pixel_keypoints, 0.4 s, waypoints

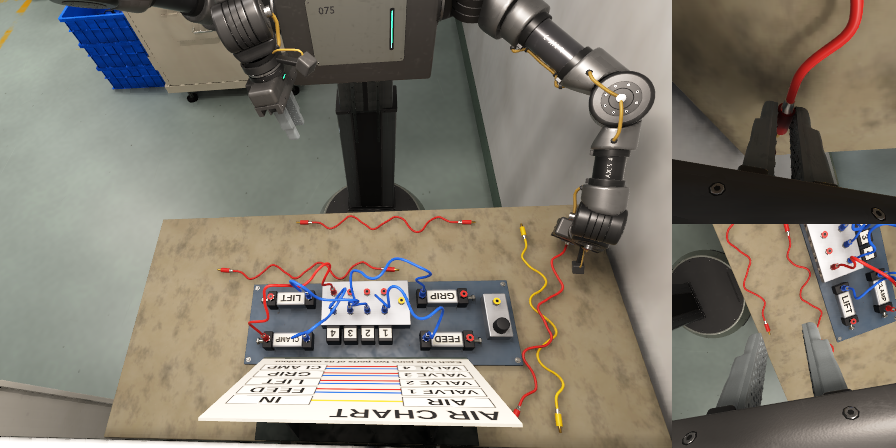R -79 -188 757, 30 57 76, -17 82 -55, 30. L 629 40 1059, 30 14 94, -86 -40 33, 12. Base. Camera 1048, -11 -49 -87

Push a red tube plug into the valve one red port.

R431273500 L749505475730511476739515480 B500500500
